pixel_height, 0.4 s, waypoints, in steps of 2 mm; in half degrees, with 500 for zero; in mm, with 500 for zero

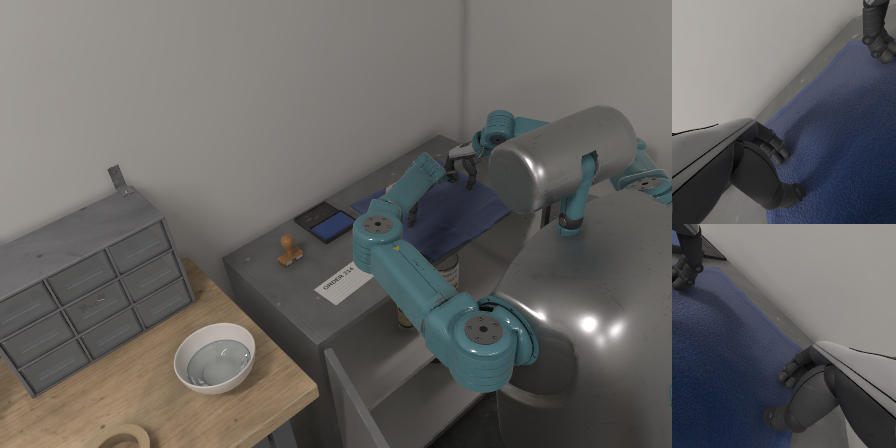R 233 917 1321, 0 100 0, -61 0 79, 40, tips 15 19 124, 21 74 125, 4 74 125. L 60 919 1187, -1 100 0, 61 0 -79, 40, tips 15 -19 124, 21 -74 125, 4 -74 125. Camera 1735, -7 61 79, 99 12 0

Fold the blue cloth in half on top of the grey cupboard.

R460182406t500500500i500501500m500501500 L401219405500500500487t501488498i500506499m500503499
